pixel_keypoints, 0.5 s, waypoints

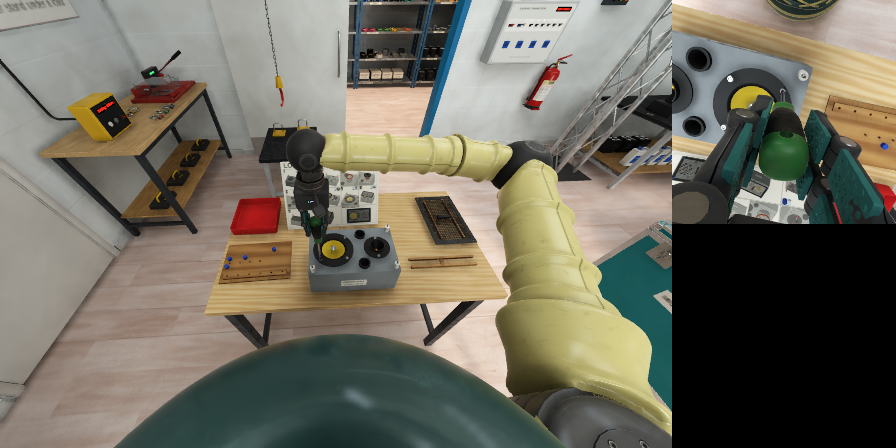R -56 5 631, 1 67 74, -100 1 1, 31. Base. Head -5 48. Camera 789, 0 -67 -74

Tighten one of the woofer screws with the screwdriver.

R475451506480504495477497513 B500500500 E500500
